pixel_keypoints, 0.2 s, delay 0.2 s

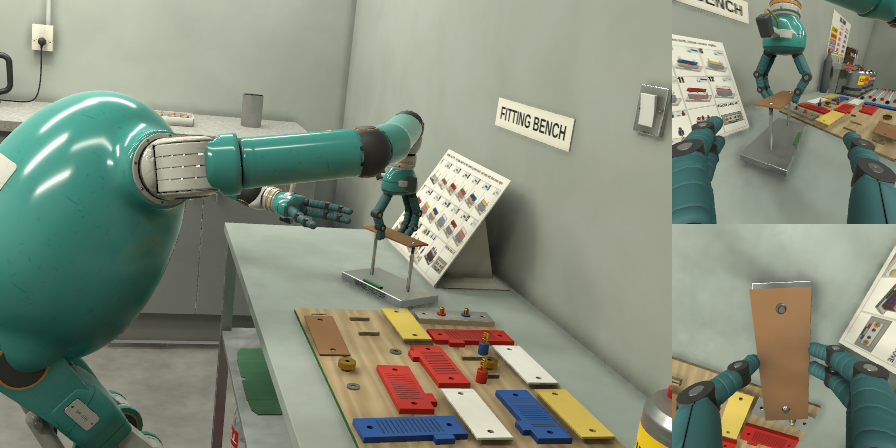R 127 17 1853, -11 96 24, 79 -7 61, 51, tips 0 -35 145, 12 34 146, -12 33 147. L -16 -10 1933, 82 30 -48, -54 15 -83, 126, tips 0 75 145, 12 -74 147, -12 -74 147. Base. Camera 583, 11 -97 -24

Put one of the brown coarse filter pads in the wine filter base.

R563437501547516503566513498t500512498i500491498m500491498 B500500500
